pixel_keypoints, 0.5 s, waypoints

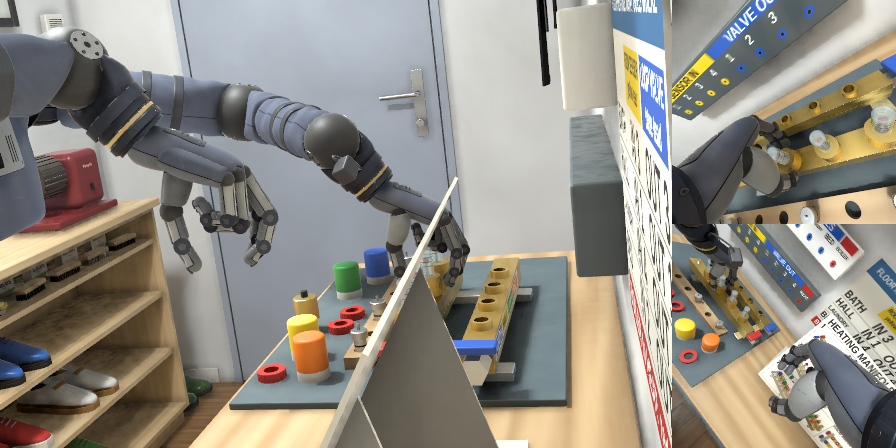R -110 29 816, 14 97 22, 99 -15 5, 40, tips 15 19 124, 24 74 125, 7 74 125, -10 40 66, -22 39 59. L 123 71 1118, 13 97 20, -99 12 8, 38, tips 15 -21 124, 24 -73 125, 6 -74 125, -10 -41 62, -22 -40 57. Base. Camera 399, -14 -97 -21

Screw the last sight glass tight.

R366362501353552501420537501t499500499i500500500m500500500r500500500l500500500 L581445499582584486599570515t500489500i500511500m500511500r500501503l501500503 B500500500
